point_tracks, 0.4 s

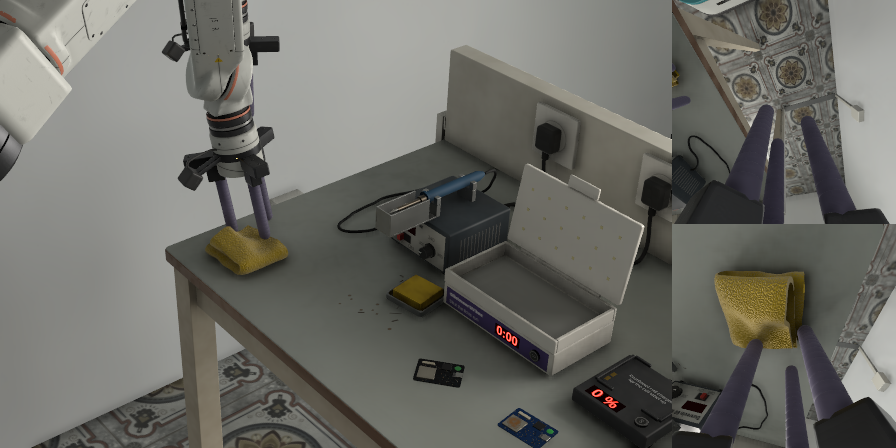R -121 0 1663, 17 87 47, -99 15 8, 50. L -167 -180 1787, -1 85 53, -56 -45 70, 40. Camera 919, 1 -84 -54
0: (236.5, 150.4, 1.607)
1: (276.6, 219.6, 1.660)
2: (230.3, 226.5, 1.666)
10: (227.1, 40.2, 1.723)
11: (221.1, 103.4, 1.807)
12: (239.6, 117.5, 1.766)

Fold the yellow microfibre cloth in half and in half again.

0: (236.7, 156.0, 1.611)
1: (273.4, 225.3, 1.664)
2: (233.9, 231.3, 1.669)
10: (226.9, 40.1, 1.722)
11: (220.9, 103.3, 1.807)
12: (239.3, 117.4, 1.766)
